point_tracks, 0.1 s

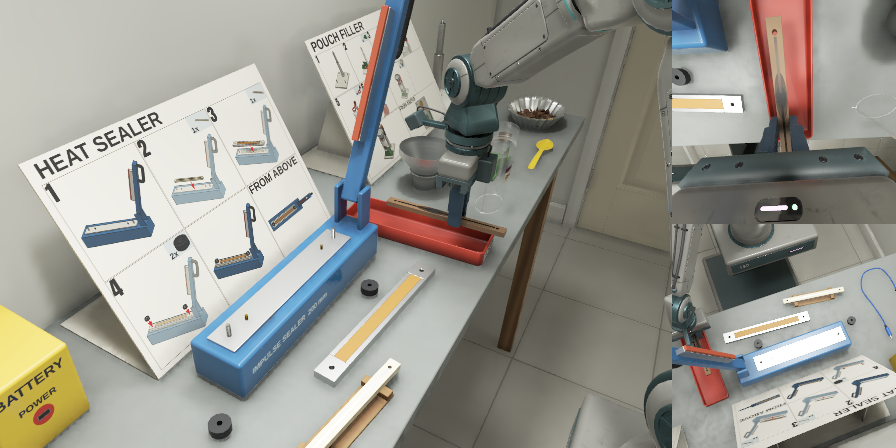R 195 -14 878, 0 83 56, 49 -49 72, 15. Camera 544, 0 -83 -55
0: (465.7, 146.5, 0.812)
1: (452.4, 219.5, 0.866)
2: (459.5, 209.2, 0.891)

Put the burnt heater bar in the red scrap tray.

0: (458.4, 146.9, 0.820)
1: (446.5, 218.1, 0.877)
2: (452.1, 210.1, 0.896)
